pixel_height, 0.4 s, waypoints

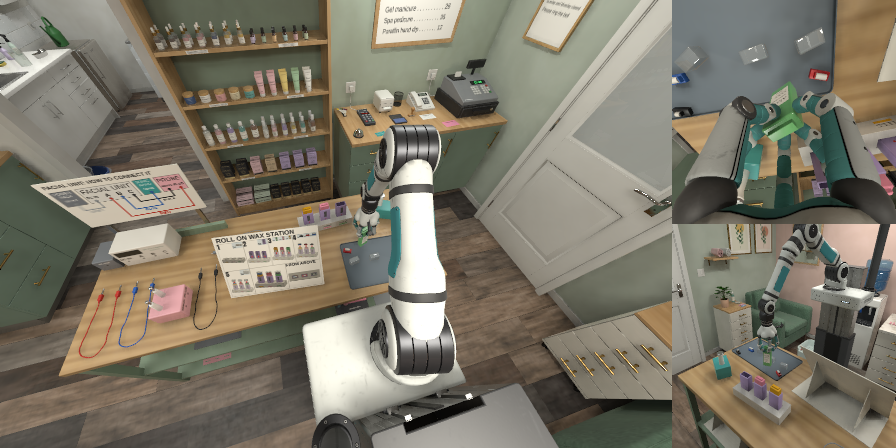R 134 850 607, 0 100 0, -60 0 80, 23, tips 0 -20 146, 28 -8 148, 11 16 146, -11 16 145, -29 -9 148. Base. Head -14 53. Camera 1003, 0 80 60, 100 0 0

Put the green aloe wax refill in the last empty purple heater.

R363216235500501500484t500507496i479506490m494488493r504491495l524506488 B500500500
